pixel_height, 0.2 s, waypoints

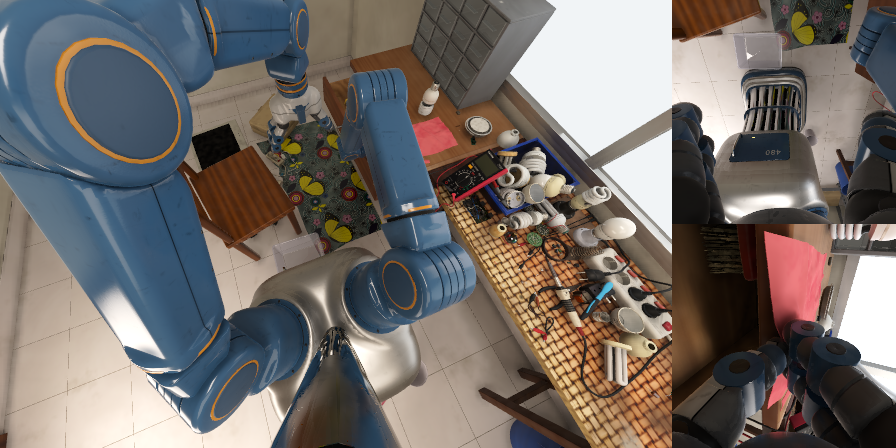R 232 671 576, 87 35 34, 32 -94 13, 0, tips 0 -4 116, 16 8 120, -16 8 120. L -84 426 403, 0 100 0, 93 0 36, 115, tips 0 72 116, 15 -71 117, -15 -71 117. Camera 812, 0 93 36, 100 0 0

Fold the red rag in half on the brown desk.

R398143148496500509500t500507495i498495497m501495497 L300131387
